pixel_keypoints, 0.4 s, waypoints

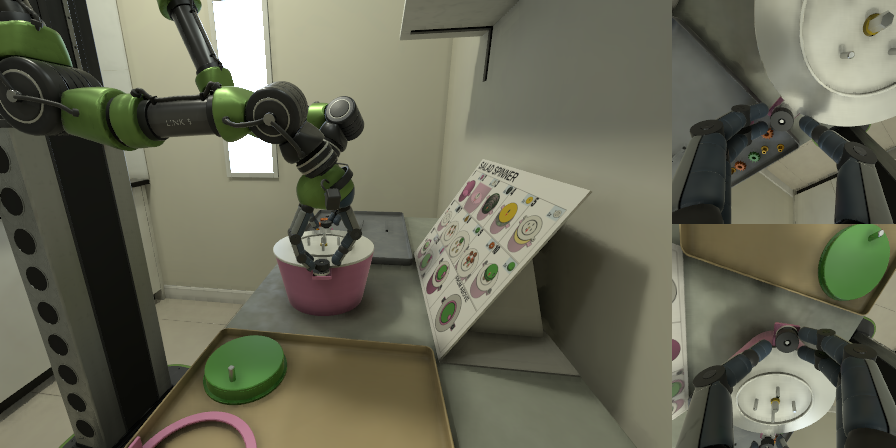R -20 56 507, -4 96 27, -97 3 -25, 28, tips 0 -22 144, 12 24 146, -12 22 146. L -26 -9 724, 5 95 32, -81 22 -54, 33, tips 0 26 145, 12 -25 146, -12 -25 147. Base. Camera 336, -1 -96 -29

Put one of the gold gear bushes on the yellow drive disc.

R470424380487544392452547387t500497501i500500500m500503501 L482399511476478505494470520t500500500i500500500m500499500 B500500500
